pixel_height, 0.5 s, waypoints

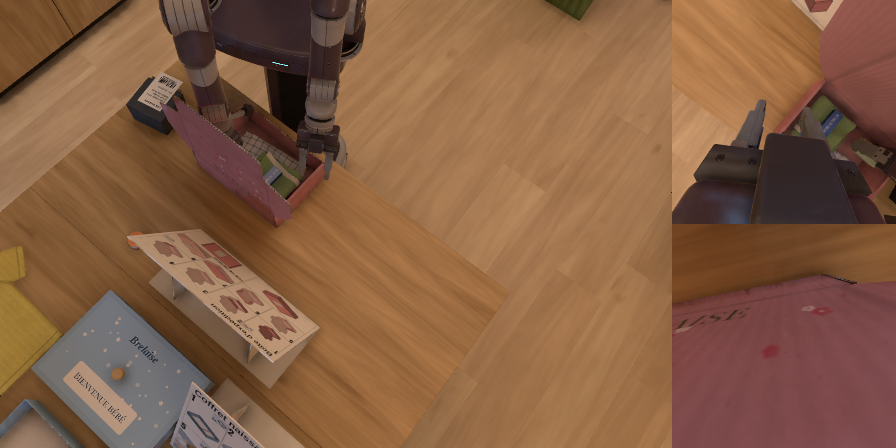R -249 1292 711, 0 100 0, -78 0 63, 71. L -9 1165 598, -7 87 -49, -99 0 15, 50. Base. Camera 1355, 3 93 37, 100 -4 0

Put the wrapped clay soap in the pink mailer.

R229161022500500500494 L314170191 B500500500
